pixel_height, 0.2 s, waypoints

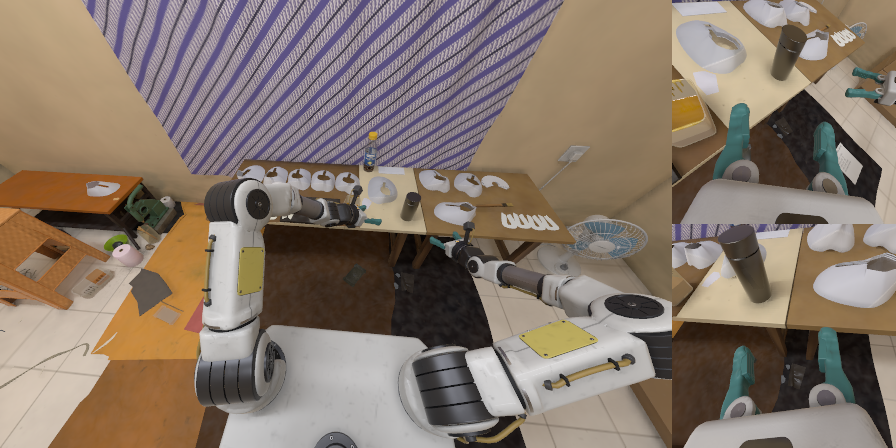R 392 659 474, -13 49 86, 97 -10 21, 72. L 122 598 532, 76 50 43, 53 -8 -84, 72. Camera 738, 0 77 63, 100 0 0

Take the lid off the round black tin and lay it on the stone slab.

R441234080506495503500 L373212145500496504500
